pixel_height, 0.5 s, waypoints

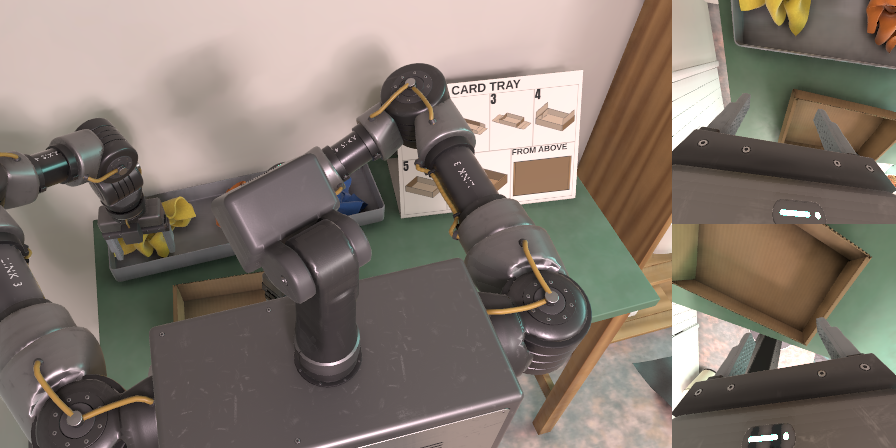R -100 1036 622, -8 100 -2, 65 7 75, 87. L -394 1031 738, 0 100 0, 99 0 17, 89. Base. Camera 1203, -2 79 61, 100 2 0

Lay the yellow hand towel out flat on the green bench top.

R296285171499538496503 L144248172 B500500500
